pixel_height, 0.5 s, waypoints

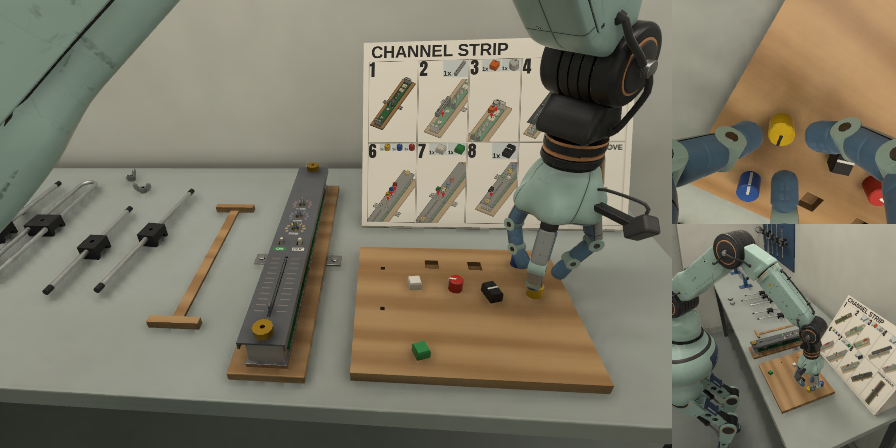R 238 361 416, 0 100 0, -100 0 5, 30, tips 0 -23 147, 20 12 146, -20 12 147. Base. Camera 404, -3 56 83, 100 5 0

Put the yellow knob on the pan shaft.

R534283017i500500500m500500500
